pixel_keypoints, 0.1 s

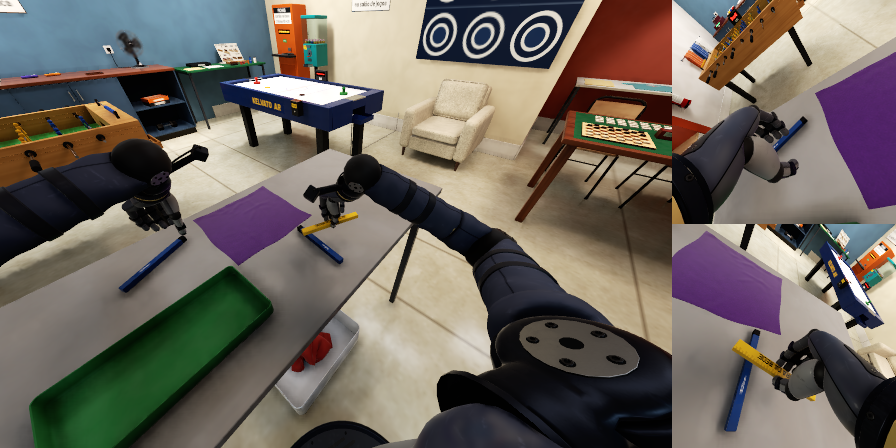R -15 -11 626, -1 74 68, -49 -59 64, 14, tips 15 31 124, 21 60 126, 4 60 126, -12 60 122, -28 56 109. L -386 4 536, 0 75 67, 85 34 -39, 42, tips 15 -19 124, 21 -75 125, 4 -78 125, -12 -78 122, -27 -80 109. Base. Camera 488, 0 -75 -66

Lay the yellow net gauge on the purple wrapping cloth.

R473434527477490532474485516t500516495i499490497m500495498r500499499l500500500 L297456538333521541319512524t501498499i500502500m500502500r500500500l500500500 B500500500
